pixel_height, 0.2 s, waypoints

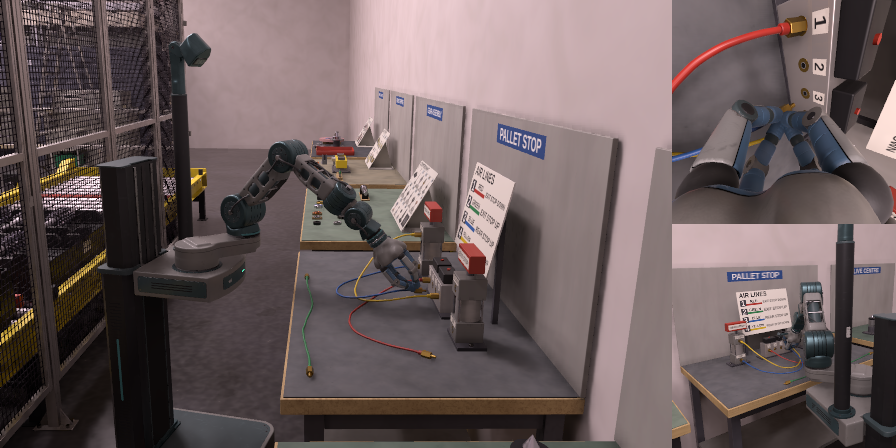R 237 596 1671, 63 76 -12, 40 -45 -80, 7, tips 0 -15 157, 6 0 157, 0 11 158, -9 0 158. Base. Camera 670, 0 24 97, 100 -1 0

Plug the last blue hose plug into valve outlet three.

R414283072500499499493t500524485i467500474m500465473r536500472 B500500500
